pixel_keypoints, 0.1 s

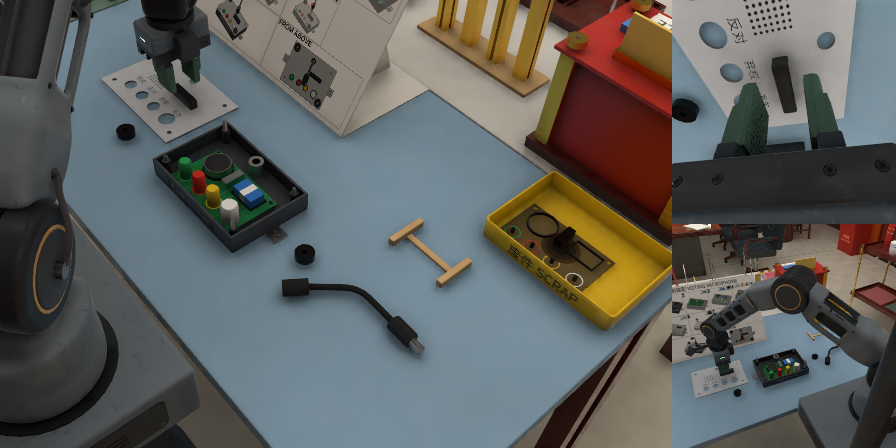R -243 -230 1172, -4 66 75, 76 -47 45, 32. Base. Camera 787, 4 -66 -75

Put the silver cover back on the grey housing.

R333177499329288500357269499 B500500500
